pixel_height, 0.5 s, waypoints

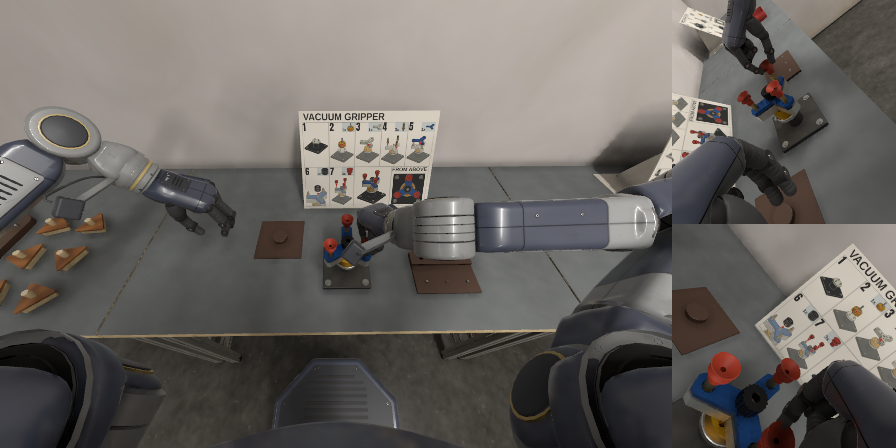R 71 415 268, 1 100 5, -37 -4 93, 9, tips 16 31 124, 16 63 125, 6 45 63, -10 43 56, -22 42 51. L -262 381 282, 0 100 0, -100 0 -9, 35, tips 16 -22 125, 24 -72 126, 7 -72 125, -10 -40 66, -21 -39 60. Base. Head 0 52. Camera 582, 0 79 61, 100 0 0

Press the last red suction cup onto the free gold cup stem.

R366246156500500500491t500511497i501488497m500499501r500499500l501500500 L211228202500500500501t500500500i500501500m500500500r500500499l500500500 B500500500
